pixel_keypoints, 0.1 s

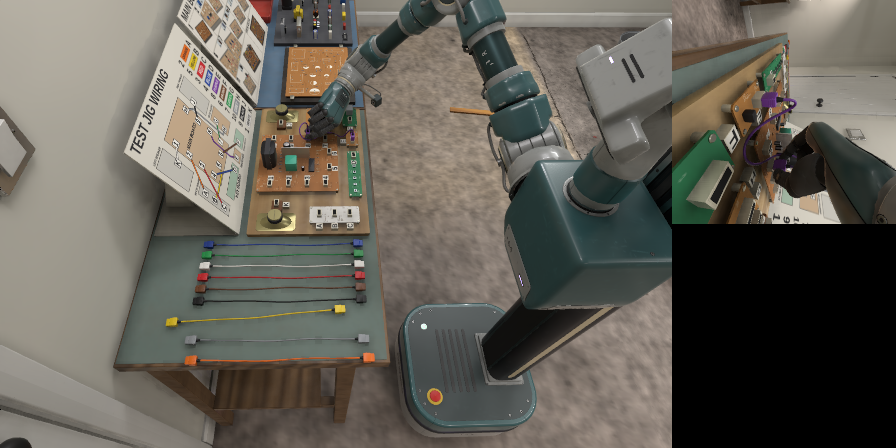R -70 -240 1048, -78 47 41, 6 71 -70, 2, tips 15 37 124, 15 62 125, 7 45 62, -10 42 57, -22 41 51. Base. Camera 1550, 1 -57 -82

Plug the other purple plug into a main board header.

R509323502473361499473365504t502522491i504479492m500500500r500499500l501499501 B500500500
